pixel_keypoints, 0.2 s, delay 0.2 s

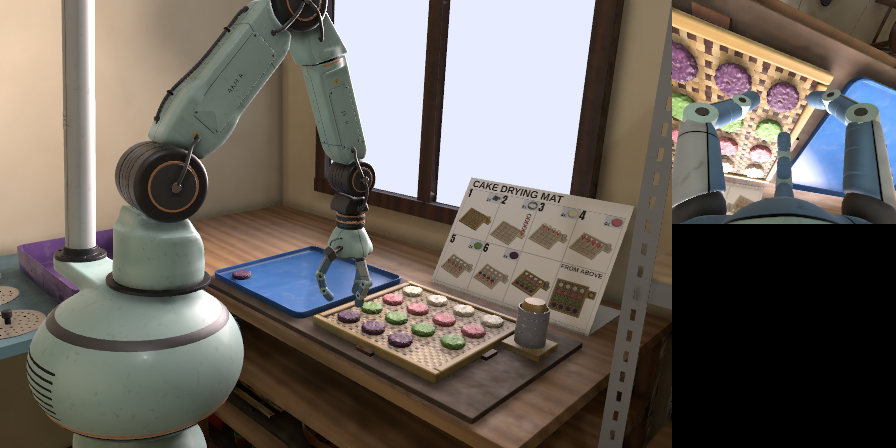R 26 148 1221, -2 96 26, -55 -23 80, 60, tips 0 -38 147, 32 19 147, -33 19 146. Base. Camera 1349, 2 -96 -26

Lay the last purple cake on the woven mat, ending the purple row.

R479506558486591560470575553t500500500i500500500m500500500 B500500500
